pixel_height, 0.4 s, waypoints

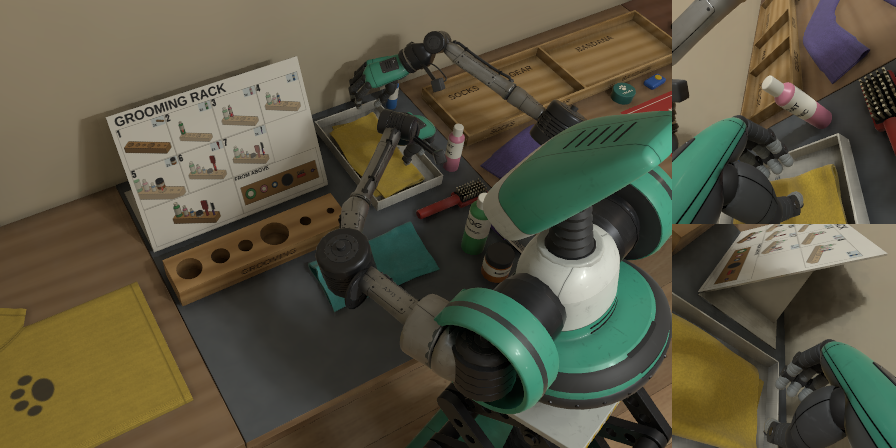R 110 1185 1349, -25 96 14, -94 -21 -27, 32, tips 15 23 124, 21 70 125, 4 70 125, -13 71 122, -27 73 109. L 206 1185 1177, -10 98 17, -64 7 -76, 27, tips 15 -26 124, 21 -68 125, 4 -68 125, -13 -69 122, -28 -70 110. Base. Camera 1272, 2 77 63, 100 -3 0

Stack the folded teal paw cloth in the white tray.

R377118129496542486501t500500500i500500500m500500500r500499500l500500500 L380175125488543502501t500500500i500500500m500500500r500500500l500500500
